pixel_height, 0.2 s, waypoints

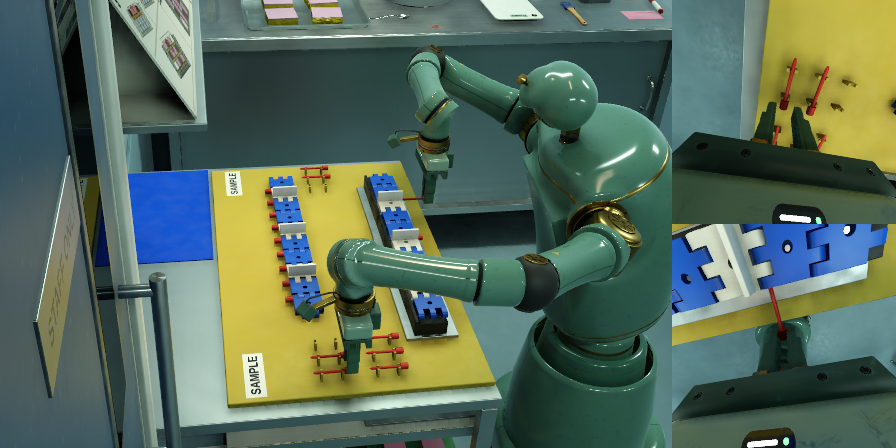R 242 1021 1653, 0 100 -1, -14 1 99, 10. L 64 1032 1121, 1 100 -1, -15 1 99, 22. Base. Camera 1083, 2 56 83, 100 -4 0

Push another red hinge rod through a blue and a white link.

R422195061500498500490 L350364039500500500500 B500500500
